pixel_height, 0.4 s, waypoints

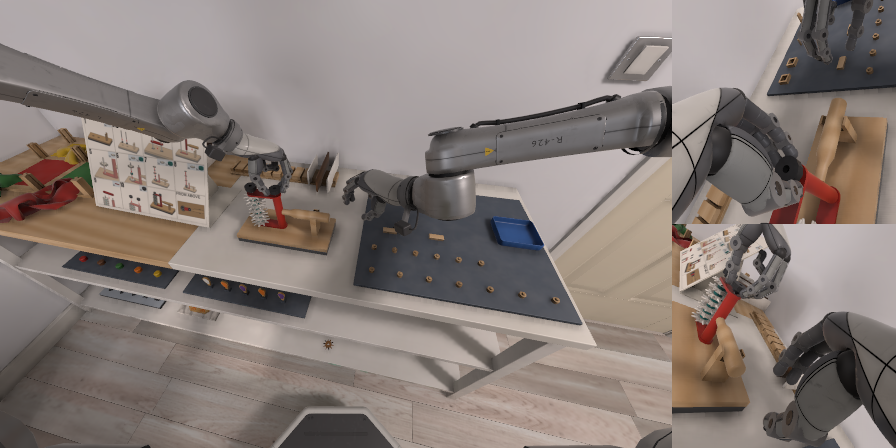R 53 396 440, -28 91 31, -62 -42 66, 40, tips 14 23 134, 26 79 135, 7 79 136, -11 43 71. L -154 368 482, 0 100 0, -85 0 -53, 22, tips 15 -30 134, 26 -68 136, 6 -68 135, -11 -44 64. Base. Head 0 46. Camera 530, 0 72 70, 100 0 0

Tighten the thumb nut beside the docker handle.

R357207134500500500501t500499500r500500500 L273187163500566500486t502485496i499508498m500505498r500498496 B500500500 E500500
